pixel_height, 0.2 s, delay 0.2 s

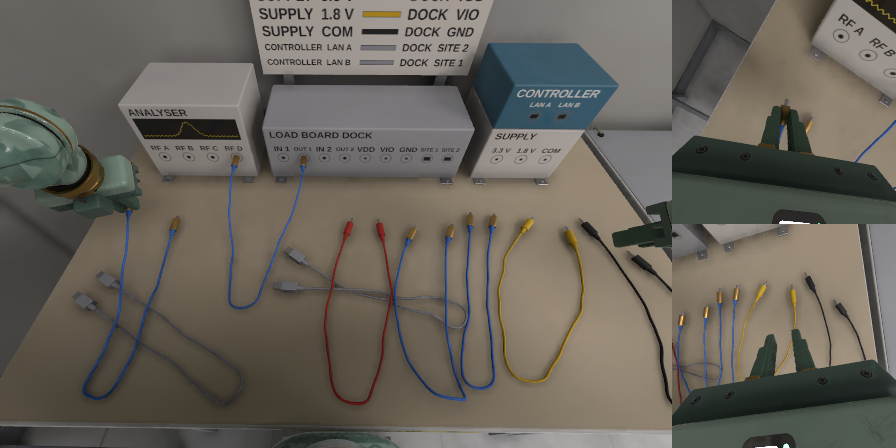R 401 342 229, 0 92 40, 100 0 0, 22. L -357 402 340, -13 91 38, 95 1 31, 11. Base. Head 0 54. Camera 473, 0 80 59, 100 0 0

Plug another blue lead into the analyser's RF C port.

R635238130 L173170092500522500489 E500499
